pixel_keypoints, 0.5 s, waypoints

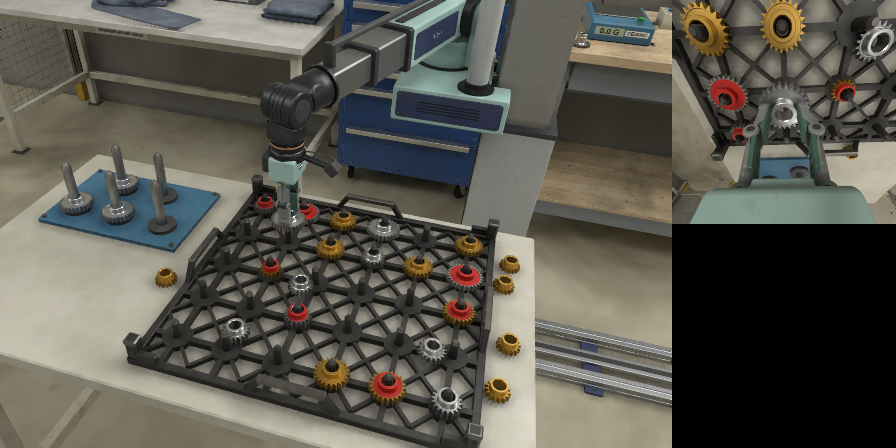R -96 -28 1098, -4 80 60, -28 57 -77, 34. Base. Camera 736, 4 -80 -60

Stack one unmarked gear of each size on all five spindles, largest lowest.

R374323522383398514376410526 B500500500
